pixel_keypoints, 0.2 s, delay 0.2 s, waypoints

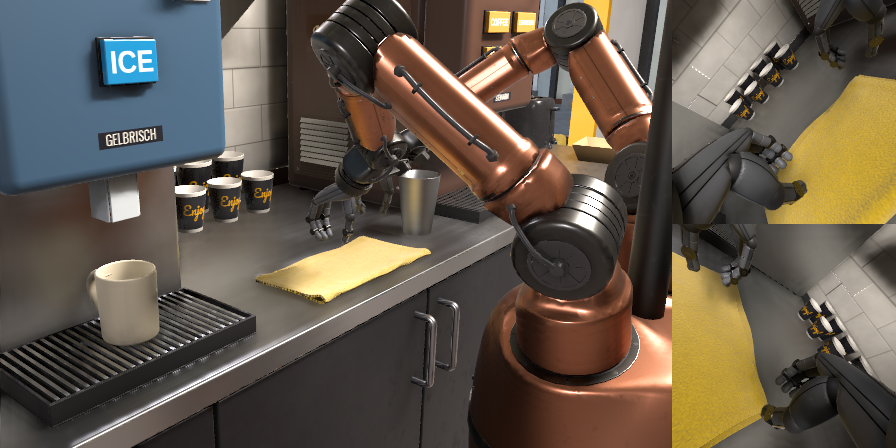R 75 -30 1359, -2 96 29, -99 -5 12, 27, tips 13 19 104, 18 59 105, 3 59 105, -10 60 102. L 0 20 1189, 2 94 35, 76 21 -61, 28, tips 13 -19 104, 18 -60 105, 3 -59 105, -10 -60 102. Camera 446, 1 -96 -29

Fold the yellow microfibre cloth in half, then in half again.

R535387500546474505521475494t500500500i500499500m500501500r500500500 L530416525543513526521504528t500500500i500500500m500500499r500500500
